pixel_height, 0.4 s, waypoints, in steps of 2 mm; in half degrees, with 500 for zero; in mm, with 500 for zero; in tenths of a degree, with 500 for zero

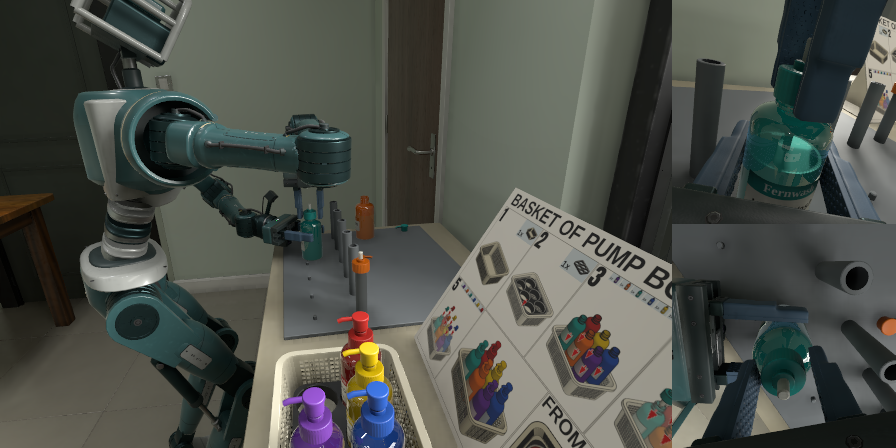R -76 295 906, 0 100 0, 99 0 -14, 40. L -70 346 901, 91 0 -41, -41 0 -91, 52. Base. Camera 1241, -1 34 94, 100 4 0

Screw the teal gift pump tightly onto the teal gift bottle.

R309213473500403500500 L313232448500500500490
